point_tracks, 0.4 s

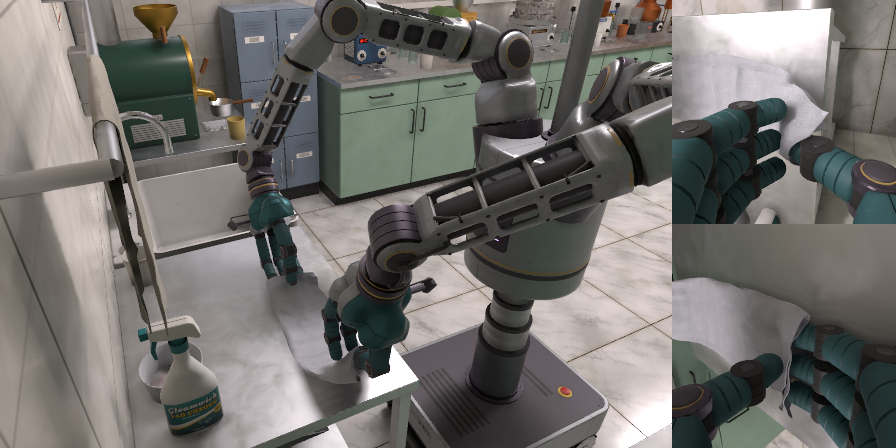R -125 142 1299, 30 94 -16, -30 26 92, 1, tips 0 -16 230, 37 13 233, 0 14 234, -37 14 234. L 40 245 940, -14 65 75, 40 73 -55, 0, tips 0 14 231, 37 -9 234, 0 -14 235, -37 -10 234. Camera 1695, 0 -86 -52
0: (276.2, 233.6, 1.319)
1: (289.5, 274.9, 1.289)
2: (287.8, 276.1, 1.309)
3: (0.000, -0.016, 0.230)
4: (0.037, 0.013, 0.233)
5: (0.000, 0.014, 0.234)
6: (-0.037, 0.014, 0.234)
10: (366.7, 317.8, 0.850)
11: (357.5, 352.9, 0.935)
12: (353.1, 344.0, 0.946)
13: (0.000, 0.014, 0.231)
14: (0.037, -0.009, 0.234)
15: (0.000, -0.014, 0.235)
16: (-0.037, -0.010, 0.234)

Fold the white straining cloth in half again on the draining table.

0: (275.8, 232.6, 1.319)
1: (289.7, 273.3, 1.281)
2: (286.8, 275.5, 1.316)
3: (0.000, -0.025, 0.232)
4: (0.037, 0.022, 0.234)
5: (0.000, 0.022, 0.235)
6: (-0.037, 0.022, 0.235)
10: (366.7, 317.7, 0.850)
11: (357.5, 352.9, 0.935)
12: (353.1, 343.9, 0.946)
13: (0.000, 0.010, 0.230)
15: (0.000, -0.009, 0.234)
